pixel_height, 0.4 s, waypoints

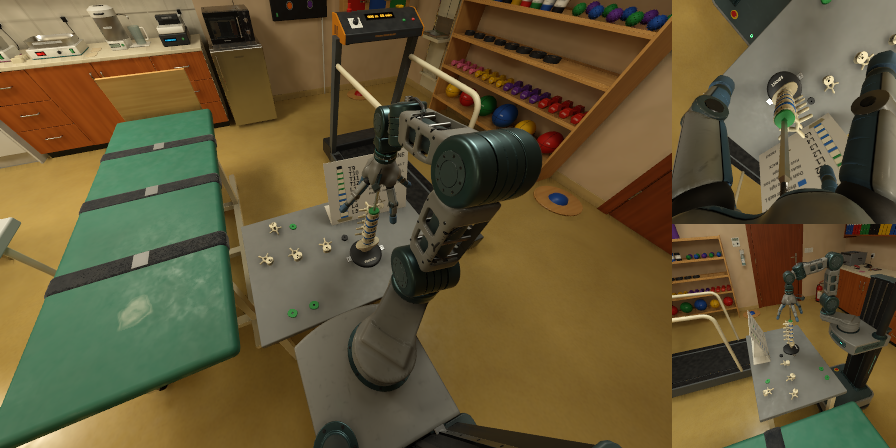R 132 523 517, 0 100 0, -45 0 89, 160, tips 0 -93 158, 124 0 139, 0 93 158, -124 0 138. Base. Head -22 52. Camera 859, 0 78 62, 100 0 0

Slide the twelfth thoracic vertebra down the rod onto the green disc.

R377192365500500500473t500519499i500500500m500482500r500500500 B500500500
